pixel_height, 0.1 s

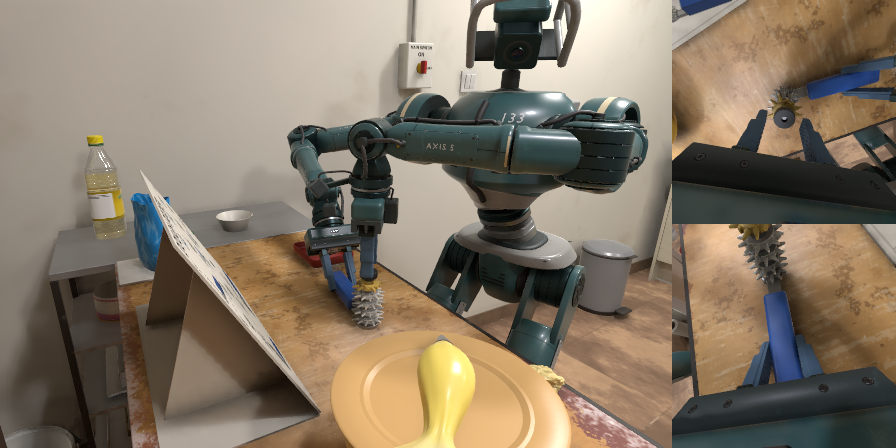R 12 397 800, 21 77 -61, -94 0 -33, 34. L 55 296 674, 0 100 0, 19 0 98, 46. Base. Camera 414, 0 32 95, 100 0 0

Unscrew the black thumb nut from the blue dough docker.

R341282017500500500466 L368267109500502500500 B500500500
